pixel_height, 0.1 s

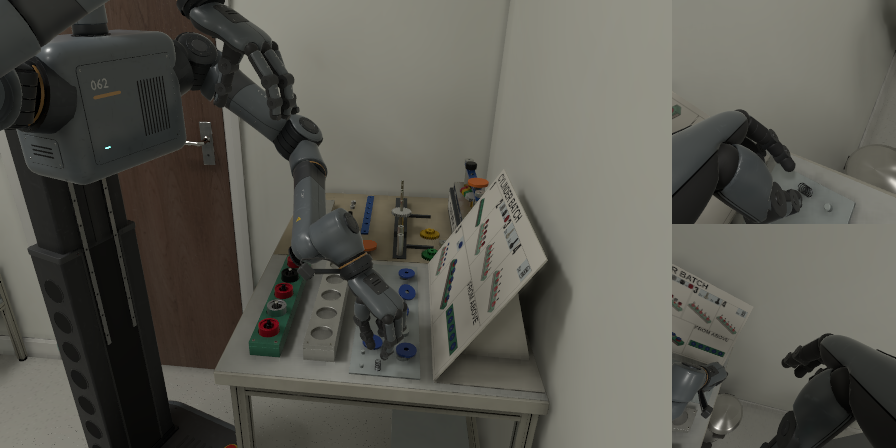R -119 156 730, 0 100 0, 89 0 -46, 96, tips 17 -13 122, 29 106 123, 6 107 125, -18 107 121. L 76 595 729, 5 100 -5, -75 7 66, 9, tips 17 -28 123, 25 -64 125, 6 -43 75, -13 -40 66. Base. Camera 645, 0 43 90, 100 0 0

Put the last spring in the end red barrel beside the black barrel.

R253102489500500500500t500500500 L379348043500500500501t500500500m500500499r500500500 B500500500
